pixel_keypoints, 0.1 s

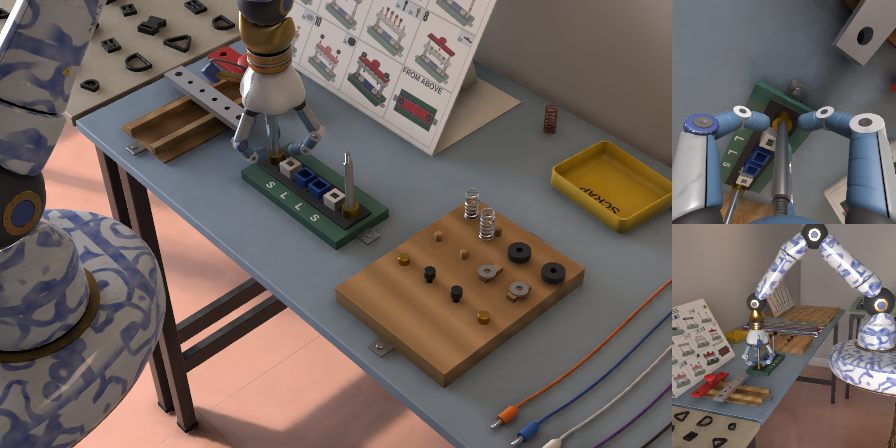R -84 -105 1532, 3 73 68, 76 -46 46, 35, tips 0 -26 132, 22 12 132, -22 13 133. Base. Camera 988, -5 -74 -67

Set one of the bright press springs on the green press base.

R434277496424395496457369497t500500500i500500500m500500500 B500500500
